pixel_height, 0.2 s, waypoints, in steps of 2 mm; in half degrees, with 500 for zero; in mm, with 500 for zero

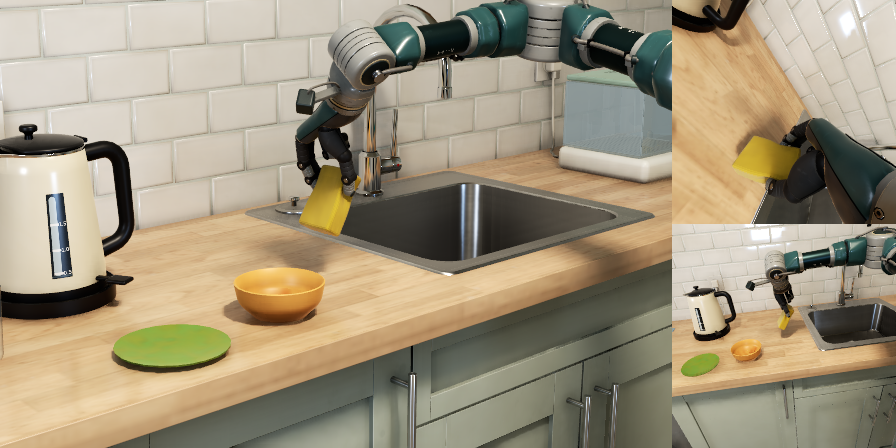R -5 355 1586, 24 96 17, -72 5 70, 46, tips 18 15 125, 21 76 126, 2 76 124, -10 41 66, -22 39 60. Camera 1397, 0 25 97, 100 0 0

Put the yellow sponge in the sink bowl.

R344177519490513513485t500506500i500496500m500498500r500500500l500500500
